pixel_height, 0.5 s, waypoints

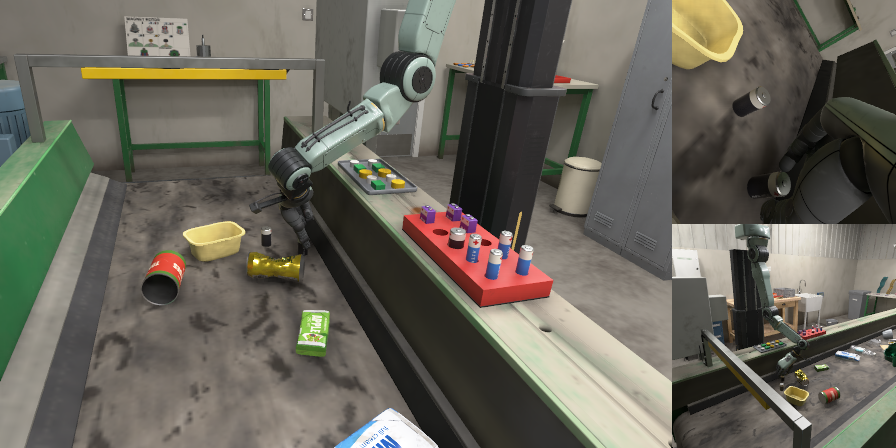R -60 540 1105, 33 94 11, -30 0 95, 23, tips 19 27 149, 20 85 150, 8 53 90, -13 49 80. Base. Camera 590, 2 41 91, 100 -5 0

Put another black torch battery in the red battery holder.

R301237046500500500497t500503500i500497500m500500500r500500499 B500500500
